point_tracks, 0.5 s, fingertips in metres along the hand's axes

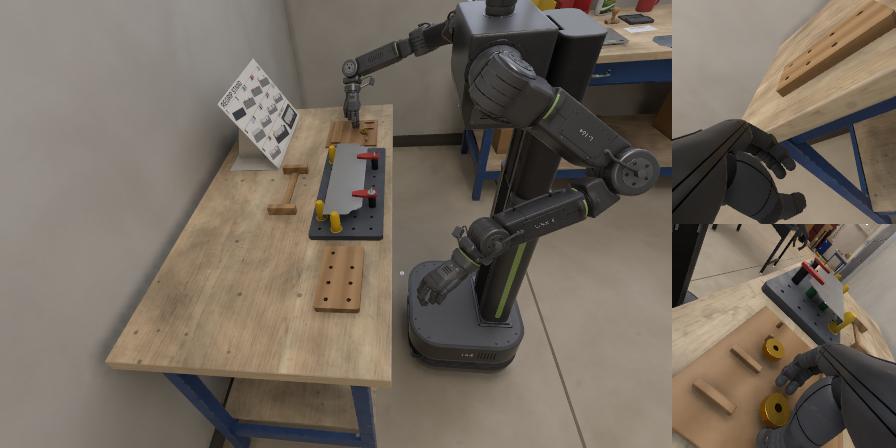R 84 -416 1488, 11 73 68, -12 68 -72, 44, tips 12 11 104, 20 67 105, 5 67 105, -8 35 53, -19 33 48. L 227 177 868, -4 78 63, 92 -21 33, 22, tips 13 -22 104, 20 -57 105, 5 -57 105, -8 -34 55, -18 -33 50. Base. Camera 1593, -11 -73 -68
0: (353.4, 93.3, 1.407)
1: (356.1, 118.0, 1.510)
2: (354.9, 125.5, 1.465)
3 thumb: (0.012, 0.011, 0.104)
4 index: (0.020, 0.067, 0.105)
5 middle: (0.005, 0.067, 0.105)
6 ring: (-0.008, 0.035, 0.053)
7 little: (-0.019, 0.033, 0.048)
10: (441.3, 261.2, 0.793)
11: (437.1, 294.4, 0.875)
12: (422.5, 299.3, 0.861)
13 thumb: (0.013, -0.022, 0.104)
14 index: (0.020, -0.057, 0.105)
15 middle: (0.005, -0.057, 0.105)
16 ring: (-0.008, -0.034, 0.055)
17 little: (-0.018, -0.033, 0.050)
base: (0.000, 0.000, 0.000)

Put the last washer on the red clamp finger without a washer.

0: (352.6, 84.5, 1.383)
1: (355.4, 110.2, 1.487)
2: (354.2, 117.6, 1.441)
3 thumb: (0.013, 0.011, 0.104)
6 ring: (-0.008, 0.033, 0.056)
7 little: (-0.018, 0.033, 0.049)
10: (441.3, 261.2, 0.793)
11: (437.0, 294.4, 0.875)
12: (422.5, 299.3, 0.861)
13 thumb: (0.013, -0.022, 0.105)
14 index: (0.020, -0.056, 0.105)
15 middle: (0.005, -0.057, 0.106)
16 ring: (-0.009, -0.034, 0.055)
17 little: (-0.018, -0.033, 0.049)
